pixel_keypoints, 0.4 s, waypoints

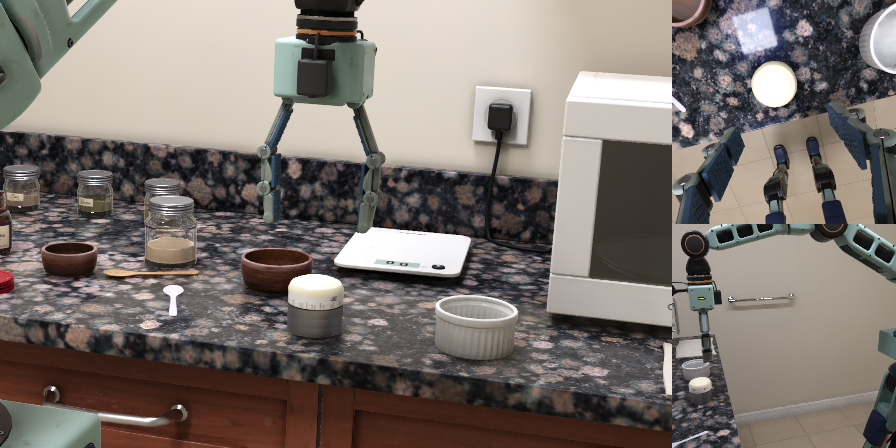R -19 -14 1203, -5 97 22, 97 10 -23, 90. Camera 412, 5 -97 -23

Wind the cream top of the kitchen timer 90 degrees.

R485370528435523527527537529
